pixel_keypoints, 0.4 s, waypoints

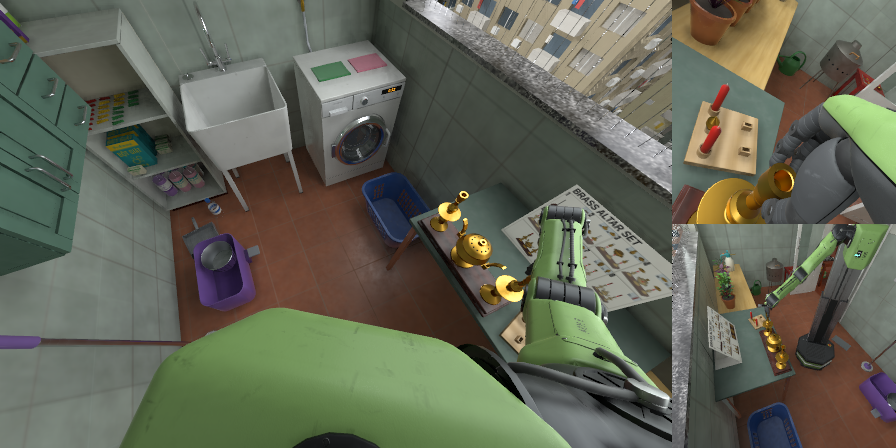R 604 168 682, 0 48 88, 26 84 -47, 28, tips 16 26 124, 26 69 126, 6 69 124, -10 42 57. Base. Camera 978, 0 -48 -88

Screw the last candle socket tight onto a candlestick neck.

R733563498687570499705592500t499494500i498506499m500504501r500499506 B500500500
